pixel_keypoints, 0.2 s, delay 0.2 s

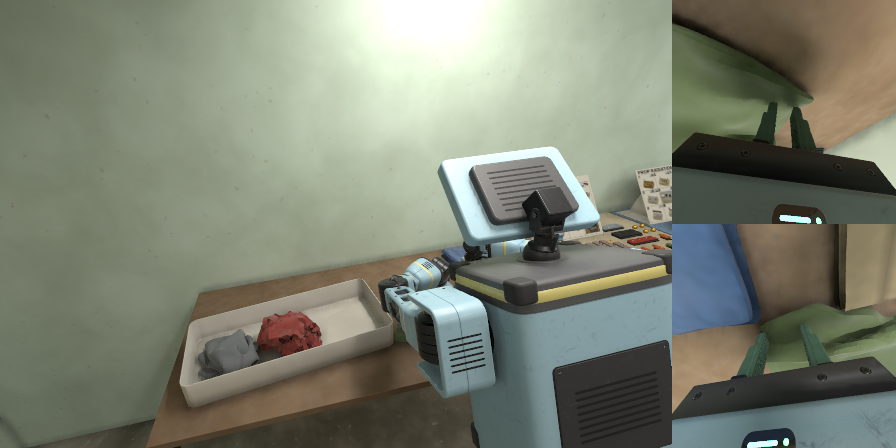R 591 272 1422, 9 91 39, 19 37 -91, 46. L 442 299 1402, 21 62 76, -51 -59 62, 20. Base. Camera 906, -9 -91 -40

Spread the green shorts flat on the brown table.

R635562505629591505637603505 L601586504597601504604610504
